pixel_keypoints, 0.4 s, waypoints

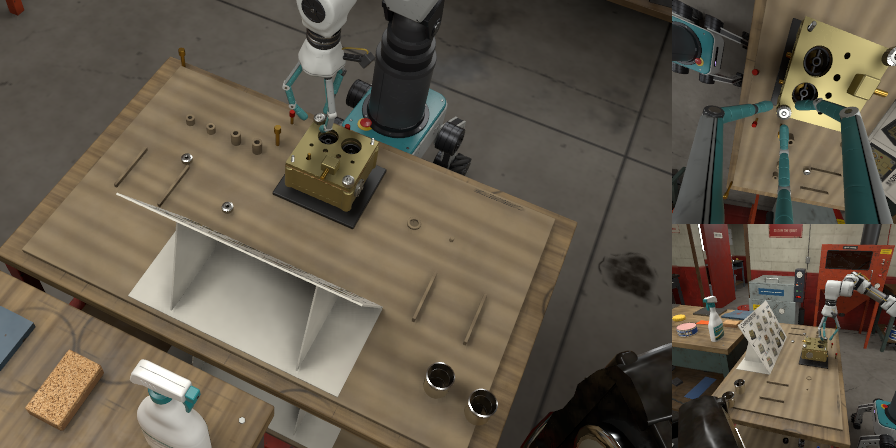R -35 -210 1498, -6 56 83, -62 63 -47, 39, tips 0 -26 199, 23 13 200, -22 13 199. Base. Camera 1250, 7 -56 -83

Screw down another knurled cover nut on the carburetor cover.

R486277498488324502478362494t500494500i505502500m495502500 B500500500
